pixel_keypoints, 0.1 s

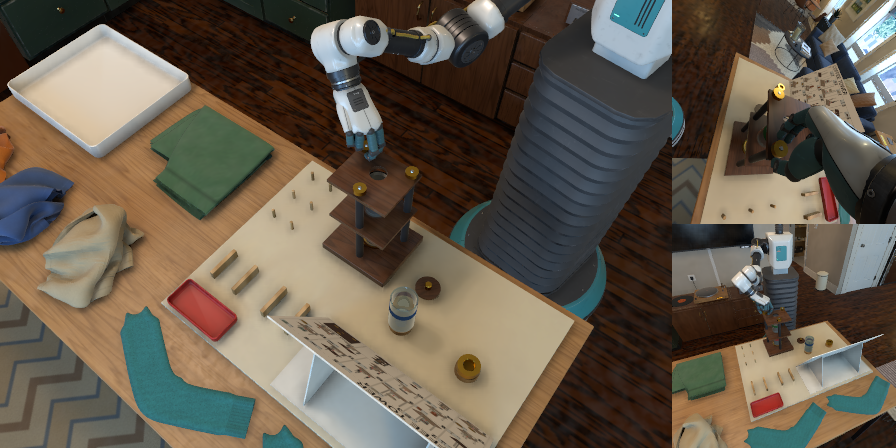R 63 -166 1214, 3 57 82, 45 73 -52, 31, tips 15 24 124, 24 70 125, 6 70 125, -10 40 66, -22 39 59. Base. Camera 1199, -3 -56 -83

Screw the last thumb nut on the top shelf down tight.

R530318501524370500535391502t500500500i500500500m500500500r500500500l500500499 B500500500
